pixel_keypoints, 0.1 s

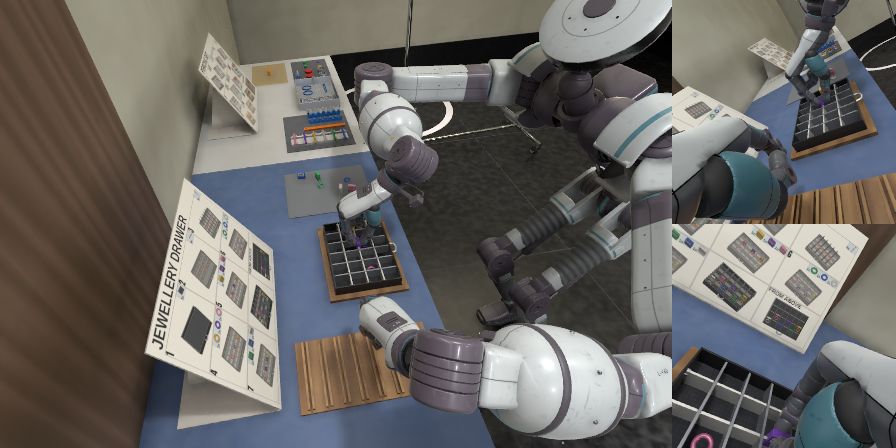R 54 37 981, 1 73 68, -100 0 2, 0, tips 22 44 153, 24 69 155, 9 55 79. L 81 221 715, -5 60 80, 52 70 -50, 0, tips 45 -96 117, 40 -136 150, 7 -50 80. Base. Camera 742, -5 -73 -68

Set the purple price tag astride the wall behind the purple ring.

R522468503526522503515522503t501508498i502491497m500500500 L553637500t500500500i499501500m500500501 B500500500
